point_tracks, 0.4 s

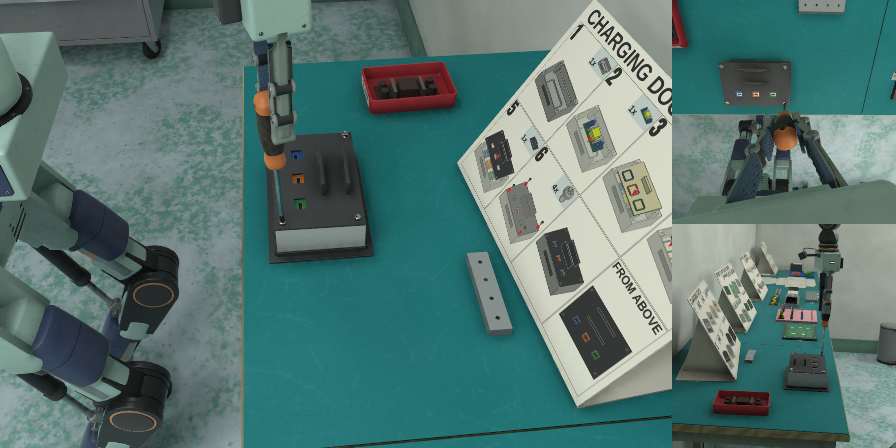R -67 -123 729, 0 69 73, 36 68 -64, 31. Base. Camera 687, 0 -68 -74
0: (267.9, 15.7, 0.642)
1: (269.1, 101.1, 0.745)
2: (282.7, 126.8, 0.713)
base: (0.000, 0.000, 0.000)

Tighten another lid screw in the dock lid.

0: (269.9, 21.8, 0.644)
1: (281.0, 113.0, 0.738)
2: (274.6, 123.7, 0.725)
